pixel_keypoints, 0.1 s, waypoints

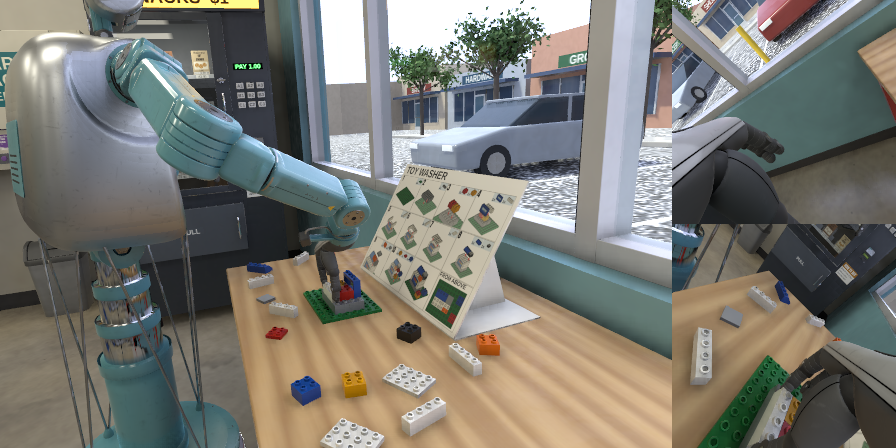R -13 135 885, 7 97 23, -31 -20 93, 39, tips 16 9 125, 16 81 125, 6 45 63. L -319 -150 1309, 7 97 24, -73 21 -65, 96, tips 15 12 123, 21 -106 124, 4 -106 125. Base. Camera 385, -7 -97 -24

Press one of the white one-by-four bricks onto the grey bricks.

R490518499496605508490594492t500508499i501491499m500499501 L394369500381431500414423500 B500500501
